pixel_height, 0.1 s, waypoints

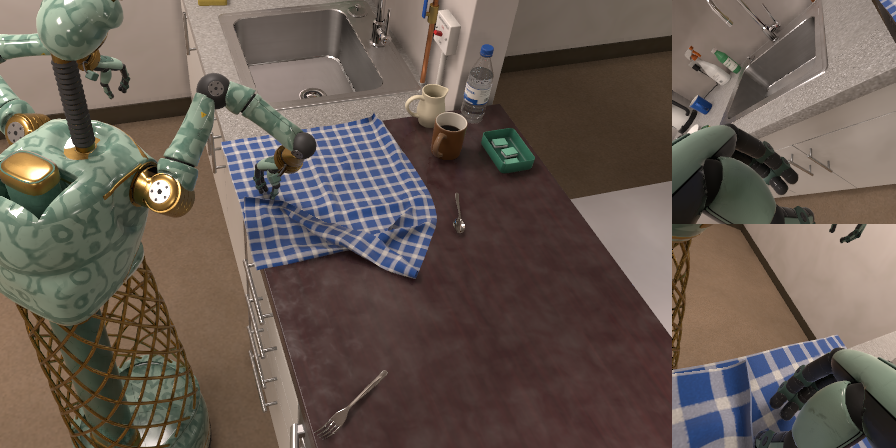R -96 1151 1206, -2 99 -10, -69 6 72, 20, tips 12 23 104, 18 56 105, 3 56 105. L -481 1070 1459, 0 100 0, -62 0 -78, 22, tips 13 -22 105, 18 -57 106, 4 -57 106. Camera 1173, 4 72 69, 100 -5 0

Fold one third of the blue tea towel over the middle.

R267176056508509498506t500495500i500505500m500505500 L116090102500502500501t500501500i500500499m500501500
